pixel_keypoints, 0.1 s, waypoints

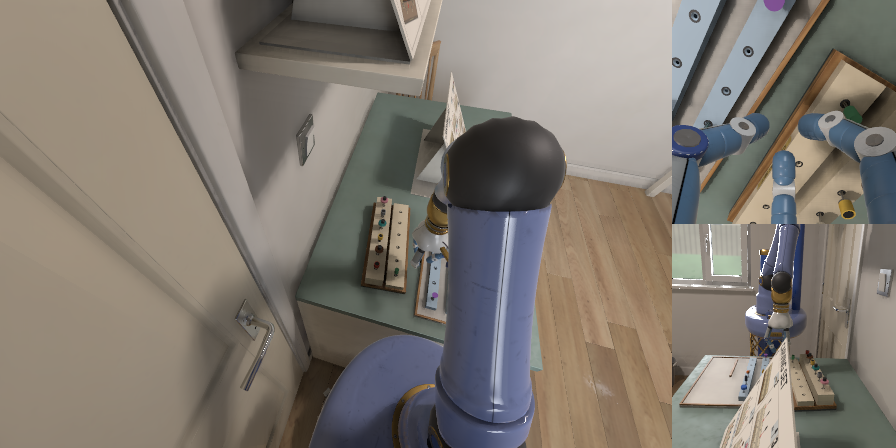R 235 92 776, 0 60 80, -98 -18 13, 25, tips 0 -21 146, 17 11 147, -18 10 146. Base. Camera 782, 0 -60 -80

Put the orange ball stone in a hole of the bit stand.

R624499523618540519599535520t500500500i501500500m499500500 B500500500
